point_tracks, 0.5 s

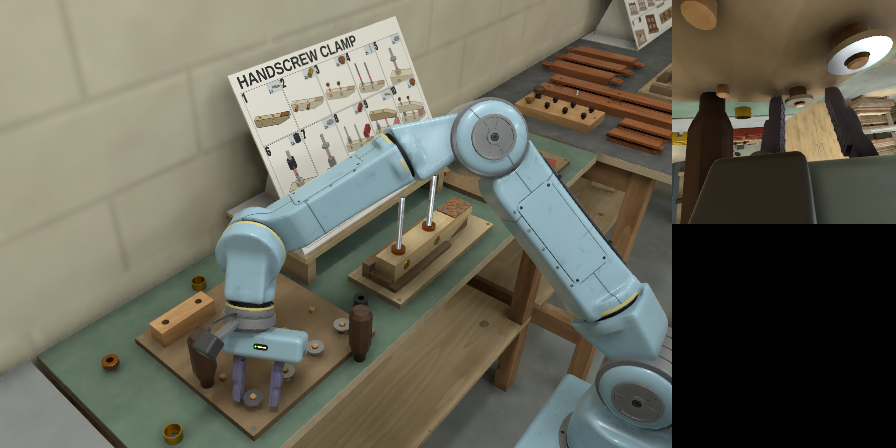R -123 220 797, -9 99 9, 98 11 -15, 37. Base. Camera 665, 0 -82 -57
0: (249.1, 300.8, 0.786)
1: (220.9, 387.0, 0.801)
2: (262.7, 393.6, 0.792)
base: (0.000, 0.000, 0.000)

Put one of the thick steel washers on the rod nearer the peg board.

0: (249.1, 300.7, 0.785)
1: (234.3, 389.1, 0.798)
2: (249.2, 391.4, 0.795)
